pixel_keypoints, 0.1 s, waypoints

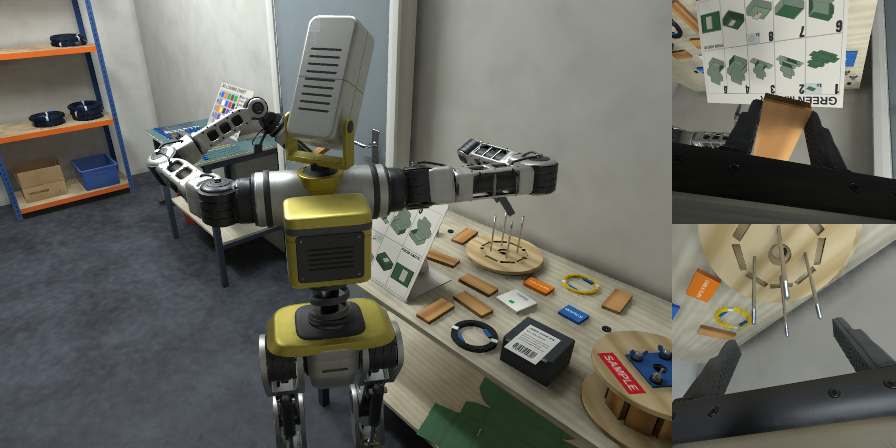R 518 -60 1461, 59 73 36, -4 -41 91, 99. L -77 -205 1414, 72 57 40, -13 -45 89, 45. Base. Camera 1620, -2 -89 -46

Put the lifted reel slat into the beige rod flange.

R650417488671476494654455494 L443357499472392497474401503 B500500499
